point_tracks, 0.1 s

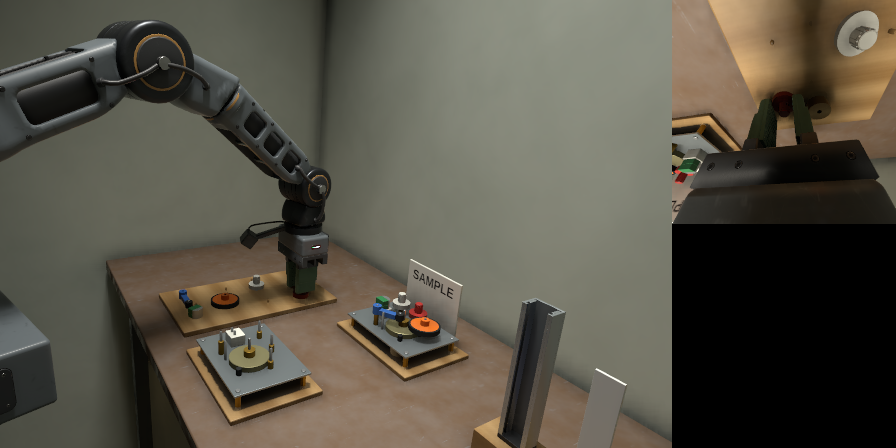R -66 109 929, -6 95 30, -54 -28 79, 23. Base. Camera 422, 6 -95 -30
0: (302.4, 220.1, 0.893)
1: (305.6, 285.5, 0.912)
2: (294.5, 276.8, 0.946)
base: (0.000, 0.000, 0.000)

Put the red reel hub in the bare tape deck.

0: (302.0, 223.1, 0.896)
1: (305.3, 288.3, 0.915)
2: (294.2, 279.6, 0.949)
